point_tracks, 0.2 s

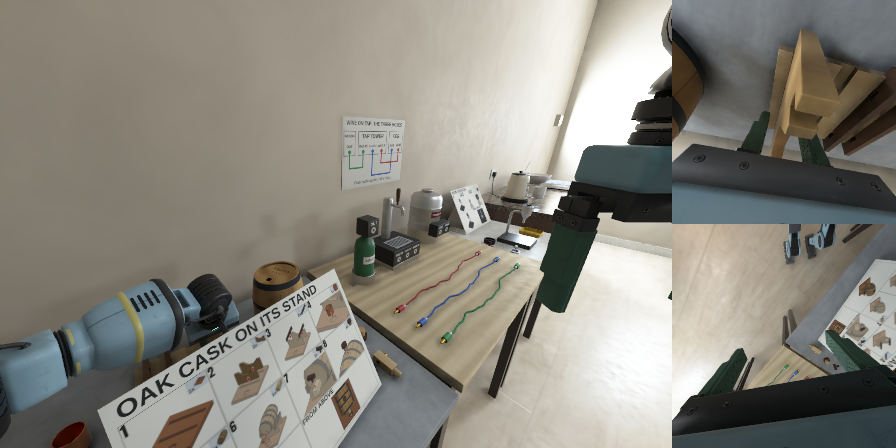R 247 60 206, 0 94 34, -100 0 0, 110. L -321 308 636, -25 75 61, -78 22 -59, 40. Base. Camera 565, 0 -94 -34
0: (695.2, 146.5, 0.165)
1: (698.4, 293.1, 0.206)
2: (547.0, 293.0, 0.206)
10: (210.8, 316.1, 0.563)
11: (201.3, 345.1, 0.619)
12: (225.5, 333.6, 0.654)
base: (0.000, 0.000, 0.000)

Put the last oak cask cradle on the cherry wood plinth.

0: (695.9, 146.2, 0.164)
1: (698.9, 293.1, 0.206)
2: (547.3, 293.0, 0.206)
10: (211.4, 317.8, 0.568)
11: (210.0, 342.6, 0.636)
12: (218.0, 338.7, 0.648)
